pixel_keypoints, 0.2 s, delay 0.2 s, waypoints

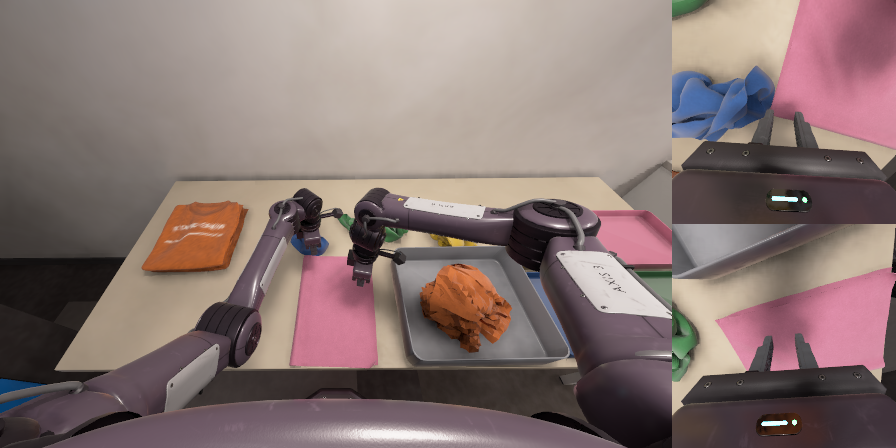R 77 159 723, 0 65 76, -21 74 -64, 31. L -77 78 808, 1 64 77, 19 76 -63, 29. Base. Head 0 50. Camera 763, -1 -64 -77

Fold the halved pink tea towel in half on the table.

R530519571530543562522565561 L468498506474540507469524504 B500500500 E498500
